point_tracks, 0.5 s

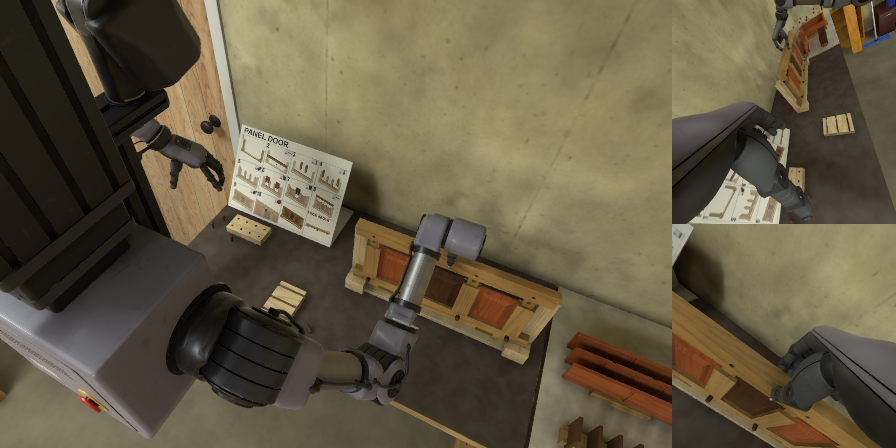R 292 82 1079, 0 66 76, 43 -68 59, 16, tips 14 31 125, 22 62 125, 5 62 126, -12 43 56, -28 40 51. L -360 -101 1109, -3 67 74, -100 2 -6, 96, tips 15 12 123, 26 -105 124, 5 -106 125, -16 -106 122, -40 -102 103. Base. Camera 1141, 2 -67 -74
0: (462.2, 224.3, 0.989)
1: (449.4, 260.7, 1.069)
2: (453.2, 250.3, 1.090)
3: (0.014, 0.031, 0.125)
4: (0.022, 0.062, 0.125)
5: (0.005, 0.062, 0.126)
6: (-0.012, 0.043, 0.056)
7: (-0.028, 0.040, 0.051)
10: (185.0, 146.8, 1.020)
11: (172.7, 184.2, 1.106)
12: (218.4, 183.7, 1.112)
13: (0.015, 0.012, 0.123)
14: (0.026, -0.105, 0.124)
15: (0.005, -0.106, 0.125)
16: (-0.016, -0.106, 0.122)
17: (-0.040, -0.102, 0.103)
base: (0.000, 0.000, 0.000)

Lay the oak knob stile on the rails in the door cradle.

0: (462.3, 223.8, 0.997)
1: (450.4, 257.8, 1.081)
2: (452.6, 251.7, 1.094)
3: (0.018, 0.062, 0.113)
4: (0.021, 0.046, 0.120)
5: (0.005, 0.046, 0.118)
7: (-0.028, 0.041, 0.051)
10: (185.1, 146.7, 1.020)
11: (172.8, 184.2, 1.106)
12: (218.5, 183.6, 1.112)
